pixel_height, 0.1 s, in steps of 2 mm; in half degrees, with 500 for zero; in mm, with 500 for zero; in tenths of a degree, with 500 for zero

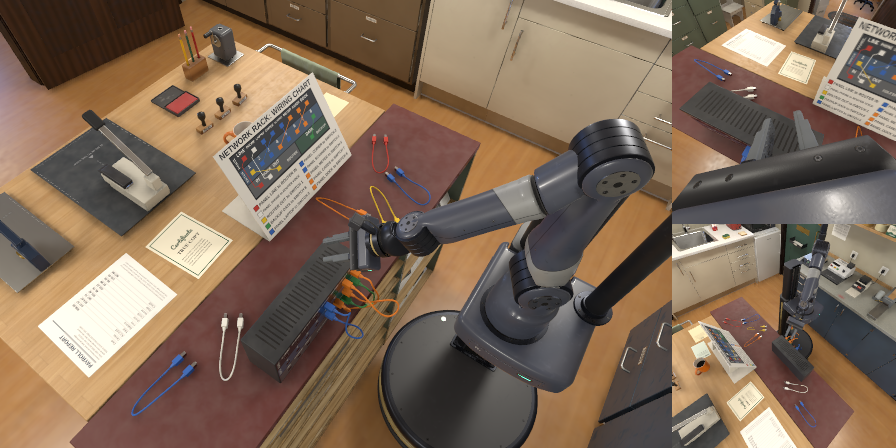R -10 866 540, -77 61 21, -1 -34 94, 30. Base. Camera 2005, 0 82 58, 100 0 0

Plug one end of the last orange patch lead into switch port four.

R332238570513482498500 B500500500
